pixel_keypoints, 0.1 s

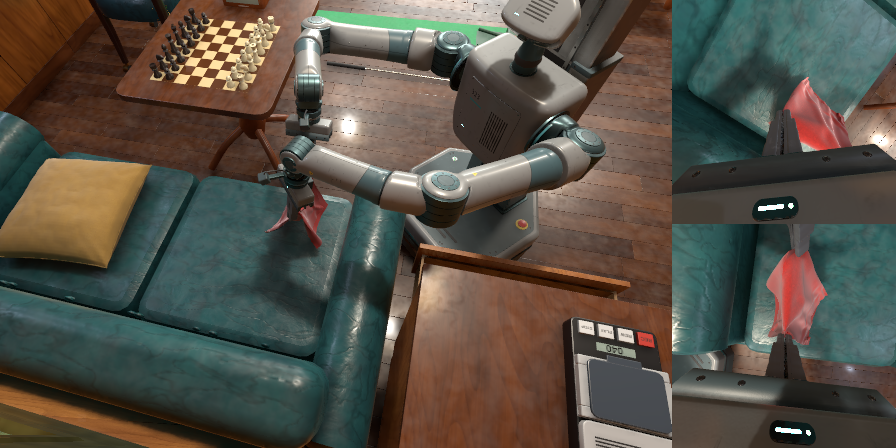R -83 -174 1182, -4 74 67, -97 -19 15, 2. L -128 -25 1101, -16 53 83, -48 -78 41, 2. Camera 1604, -5 -49 -87

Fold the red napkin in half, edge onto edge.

R482363491484416491480414490 L464450486464482491467491490
